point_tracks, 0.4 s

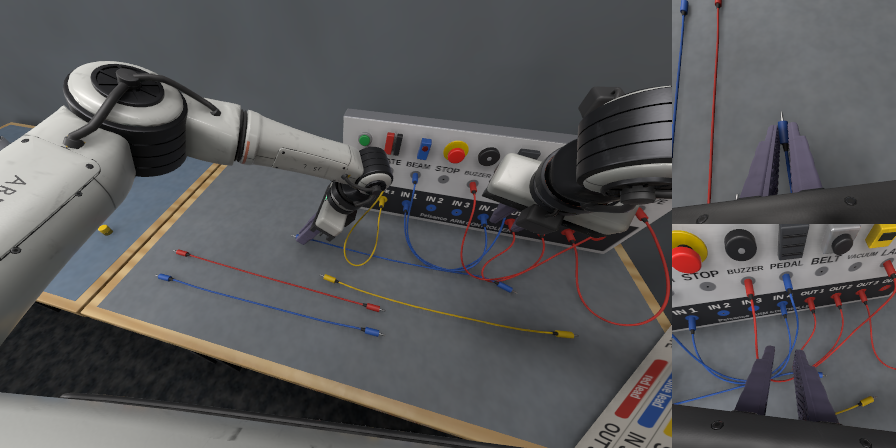R 300 -8 416, 30 19 93, 83 43 -36, 24. L -78 29 581, -53 45 72, 24 -74 63, 12. Base. Head 6 50. Camera 507, 0 -65 -76
0: (541.7, 198.7, 0.304)
1: (493.7, 213.3, 0.424)
2: (520.9, 223.9, 0.409)
10: (327.9, 210.9, 0.494)
11: (305.0, 229.9, 0.591)
12: (300.7, 239.9, 0.571)
base: (0.000, 0.000, 0.000)
head: (0.101, 0.864)

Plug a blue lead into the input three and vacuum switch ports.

0: (541.5, 198.7, 0.305)
1: (493.6, 213.3, 0.424)
2: (520.8, 223.9, 0.409)
10: (309.8, 210.1, 0.491)
11: (288.7, 231.3, 0.584)
12: (285.7, 237.6, 0.571)
